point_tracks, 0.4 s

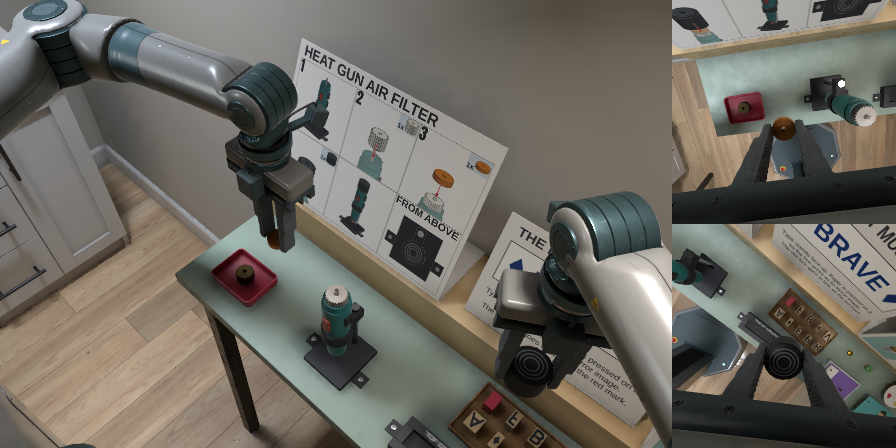R 232 178 687, 1 65 76, 98 17 -15, 51. L -91 17 879, 0 65 76, 73 52 -44, 34. Camera 923, 0 -65 -76
0: (555.3, 318.5, 0.595)
1: (496.8, 363.8, 0.692)
2: (556.6, 375.7, 0.682)
10: (269.6, 179.6, 0.788)
11: (288.4, 243.3, 0.868)
12: (264.6, 225.0, 0.891)

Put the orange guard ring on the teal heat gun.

0: (555.0, 318.3, 0.595)
1: (500.6, 364.3, 0.691)
2: (552.2, 374.6, 0.682)
10: (321.8, 210.5, 0.723)
11: (335.2, 274.9, 0.804)
12: (312.1, 257.2, 0.825)
